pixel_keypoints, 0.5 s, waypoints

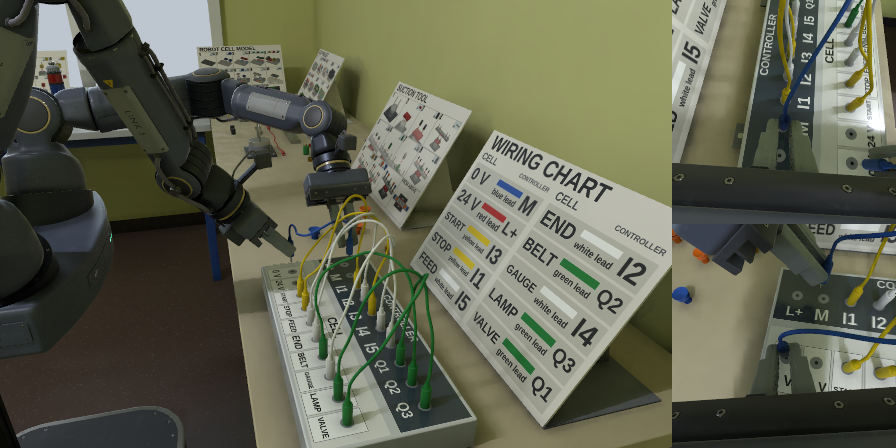R -87 39 841, 59 54 60, 48 36 -80, 11. L 20 27 848, 19 95 -23, -96 12 -26, 11. Base. Camera 1267, 0 -91 -42

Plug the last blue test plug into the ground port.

R400483504447537499452543509 L499441498506539501517537498 B500500500
